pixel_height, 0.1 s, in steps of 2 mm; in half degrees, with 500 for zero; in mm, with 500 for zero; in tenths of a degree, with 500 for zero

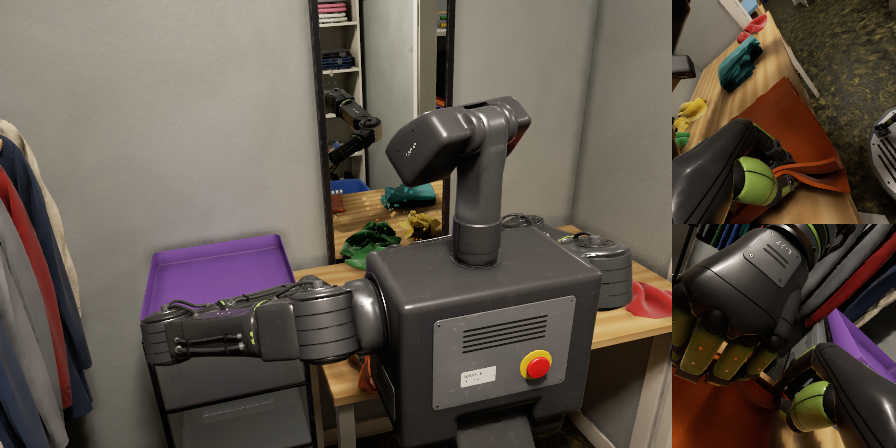R -27 736 1033, -26 96 -9, -91 -28 -32, 1, tips 16 42 122, 21 59 125, 4 57 124, -12 54 122, -27 55 109. L 23 738 933, 0 100 0, -92 0 -39, 0, tips 16 -38 125, 23 -54 126, 3 -52 127, -13 -51 122, -28 -52 109. Base. Camera 1580, -2 40 92, 100 6 0

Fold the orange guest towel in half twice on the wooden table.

R342333422500500500507t499491502i500503499m500505500r499506500l499508500 L365359420500500500507t499506499i498492498m501491498r500492500l499489500 B500500500
